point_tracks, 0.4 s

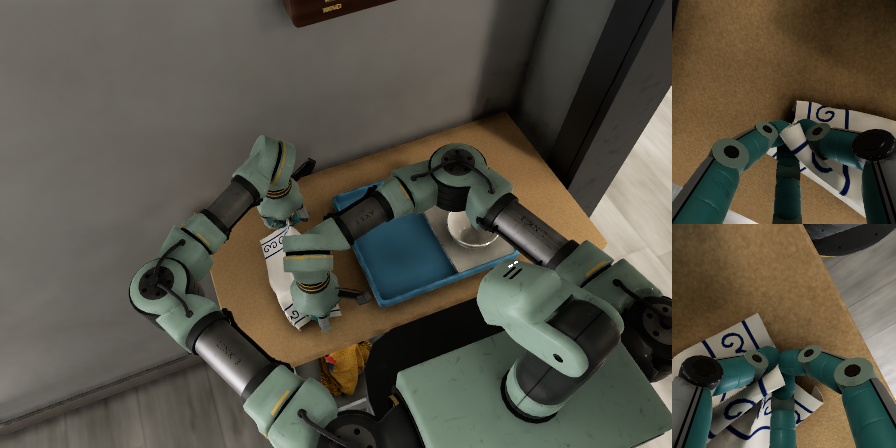R -30 183 1062, 6 57 82, -69 62 -38, 0, tips 0 -11 145, 5 1 143, -5 2 143. L -113 -9 1143, 0 41 91, 98 20 -9, 2, tips 0 16 146, 5 2 148, -4 2 148. Base. Camera 1006, -5 -54 -84
0: (313.8, 286.8, 0.964)
1: (323.2, 312.3, 1.066)
2: (316.2, 319.3, 1.058)
3: (0.000, -0.011, 0.145)
4: (0.005, 0.001, 0.143)
5: (-0.005, 0.002, 0.143)
10: (276.4, 192.4, 1.034)
11: (286.7, 219.8, 1.142)
12: (276.9, 217.7, 1.144)
13: (0.000, 0.016, 0.146)
14: (0.005, 0.002, 0.148)
15: (-0.004, 0.002, 0.148)
base: (0.000, 0.000, 0.000)

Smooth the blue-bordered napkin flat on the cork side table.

0: (316.4, 287.4, 0.962)
1: (331.3, 307.3, 1.070)
2: (312.6, 325.7, 1.050)
3: (0.000, -0.022, 0.147)
4: (0.019, 0.011, 0.147)
5: (-0.019, 0.010, 0.147)
10: (276.7, 189.9, 1.029)
11: (290.2, 218.4, 1.137)
12: (274.0, 215.0, 1.140)
13: (0.000, 0.004, 0.140)
14: (-0.019, 0.011, 0.132)
15: (0.018, 0.011, 0.132)
